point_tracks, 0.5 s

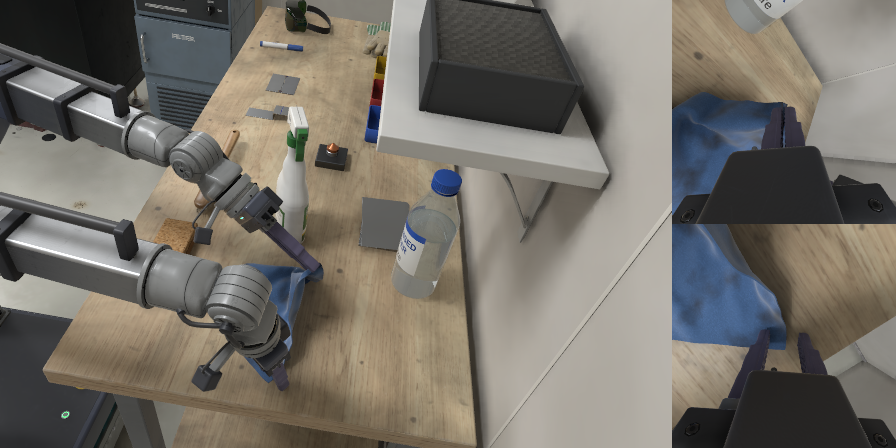R -95 226 768, 6 60 80, 69 56 -47, 32. L -42 63 805, 70 68 21, 41 -15 -90, 2. Camera 714, 12 -72 -68
0: (257.8, 339.7, 0.672)
1: (261.9, 360.6, 0.780)
2: (283.3, 384.1, 0.756)
10: (253.3, 210.9, 0.780)
11: (311.2, 262.4, 0.795)
12: (306.0, 263.5, 0.815)

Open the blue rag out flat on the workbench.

0: (257.2, 340.0, 0.673)
1: (267.5, 367.5, 0.774)
2: (276.4, 377.3, 0.764)
10: (253.5, 211.2, 0.780)
11: (311.0, 262.7, 0.796)
12: (306.4, 263.7, 0.814)
